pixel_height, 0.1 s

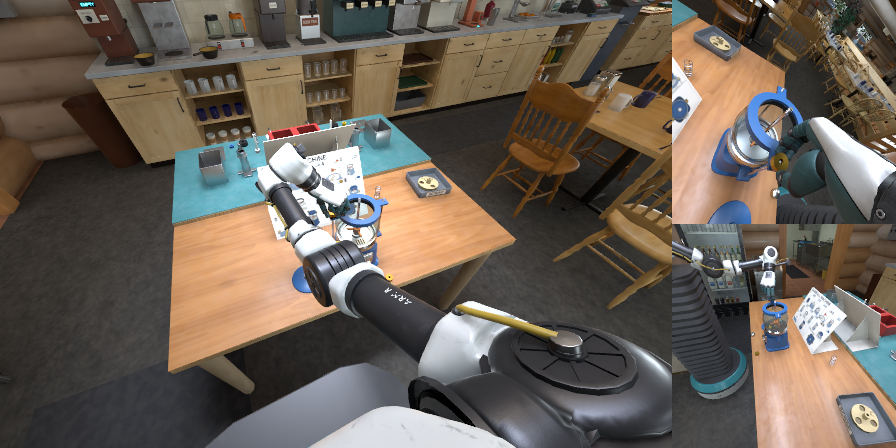R -10 554 544, 0 100 0, 100 0 6, 16, tips 8 32 123, 24 63 124, 6 62 124, -10 41 57, -22 41 51. Base. Head -25 48. Camera 839, 0 74 67, 100 0 0

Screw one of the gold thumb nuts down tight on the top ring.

R332211286500500500485t507508499i500497500m500498500r500501500l500501500 B500500500 E501500
